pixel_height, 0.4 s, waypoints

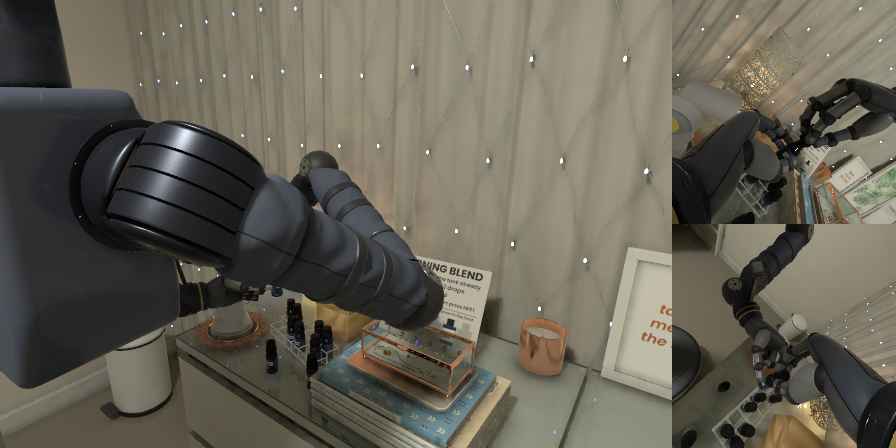R -130 319 807, 0 100 1, -87 0 49, 11, tips 14 33 124, 23 57 125, 5 61 125, -10 43 56, -22 42 51. L -137 371 811, 99 2 -16, -16 1 -99, 18, tips 16 -30 124, 24 -63 126, 6 -63 125, -10 -43 56, -22 -42 51. Base. Camera 545, 0 28 96, 100 1 0

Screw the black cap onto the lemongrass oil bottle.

R273262222500500500489t501517494i499495498m500487494r500500500l500500501 L272282173500500500485t503475491i498513496m500511496r500500500l501501501 B500500500
